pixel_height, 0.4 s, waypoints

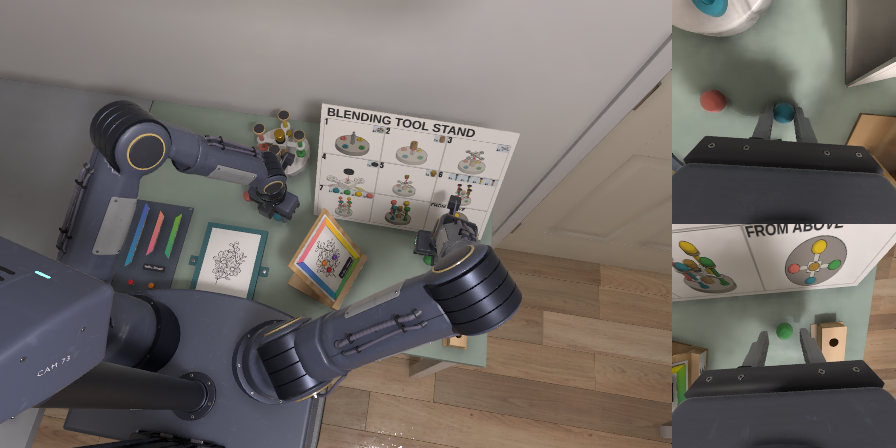R 234 1052 347, 3 98 17, 99 0 -17, 44. L -140 1093 460, 0 100 0, 88 0 -48, 28. Base. Camera 1105, 0 93 37, 100 0 0

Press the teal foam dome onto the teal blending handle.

R433251053 L277212021500500500492 B500500500
